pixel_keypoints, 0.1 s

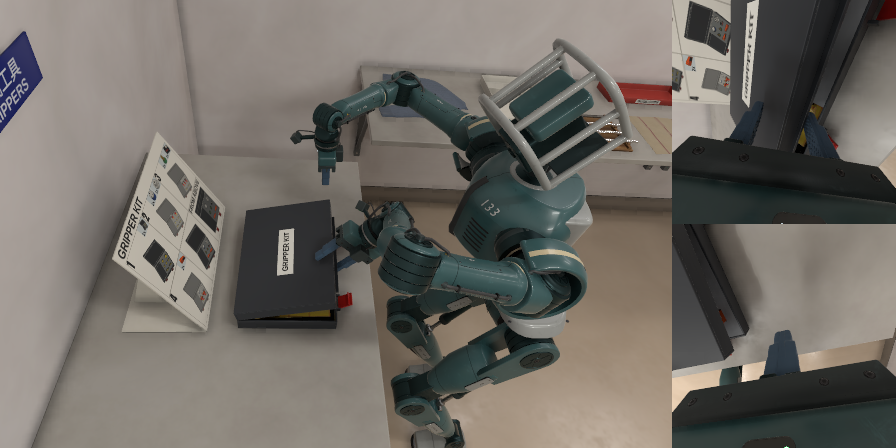R -30 -126 1368, -4 70 71, -4 -71 70, 0. L -17 91 1168, -73 49 47, 68 50 54, 55. Base. Camera 999, 9 -70 -71

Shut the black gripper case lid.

R490382500489438498489429502 L529519501501564500483545503
